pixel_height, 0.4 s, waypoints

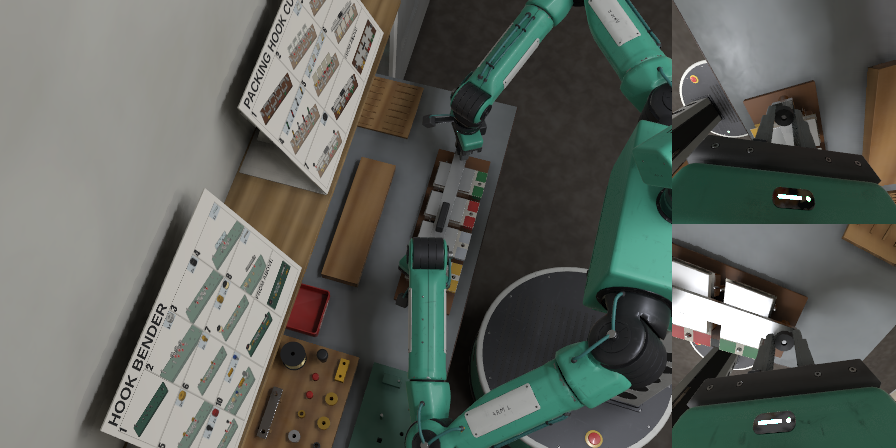R 237 1698 965, 0 100 0, -22 0 97, 27. L 123 1697 603, 0 100 0, -72 0 70, 25. Base. Camera 1755, -4 91 41, 100 4 0

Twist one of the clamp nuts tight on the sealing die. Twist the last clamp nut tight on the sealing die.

R461149057500591500483 L421289058500589500485 B500500500
